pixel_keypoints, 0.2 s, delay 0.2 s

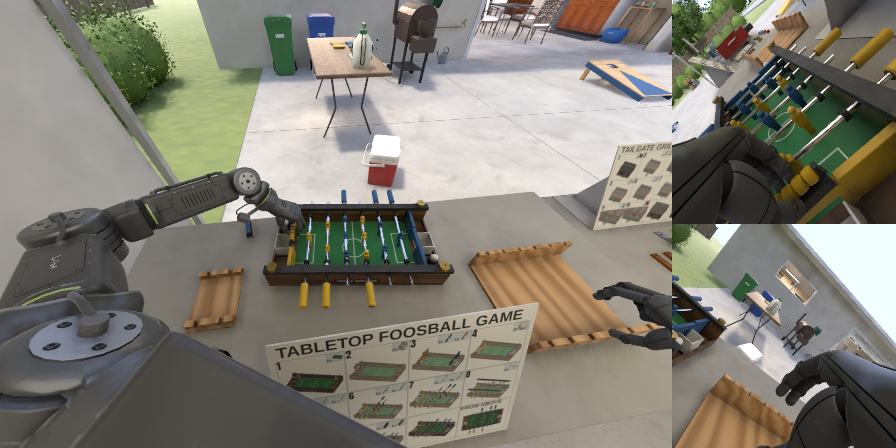R 473 155 385, 1 30 95, 2 -95 30, 46, tips 13 10 104, 20 68 105, 5 69 105, -8 34 55, -18 32 50. L -129 23 668, 0 66 75, -100 1 -1, 9, tips 13 -28 104, 20 -50 105, 5 -50 105, -8 -36 50, -18 -34 45. Base. Camera 609, 0 -66 -75

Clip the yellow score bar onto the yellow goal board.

R874645499780668498766601502t500500500i500500500m499500500r500500500l500500500 L450471514453514512460514512t500495499i500503500m500505498r500499498l500499498 B500500500
